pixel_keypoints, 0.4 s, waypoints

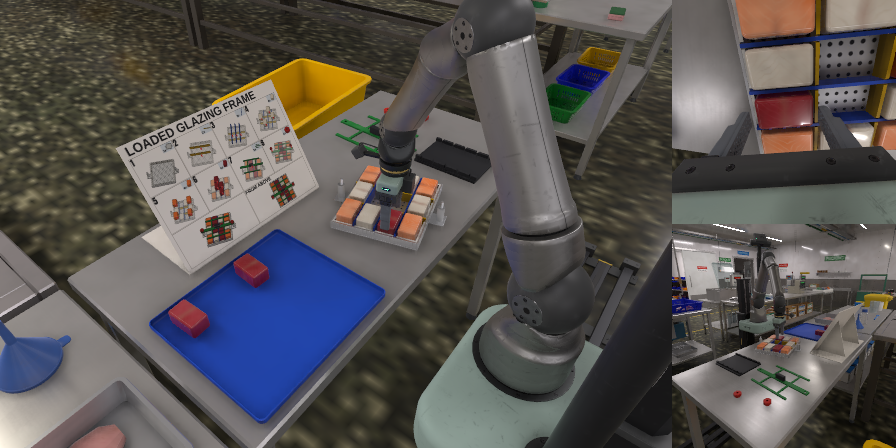R 128 -25 1091, 1 76 65, 38 -60 70, 78. Base. Camera 749, -1 -76 -65

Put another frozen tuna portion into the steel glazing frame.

R547405466538491467551453470
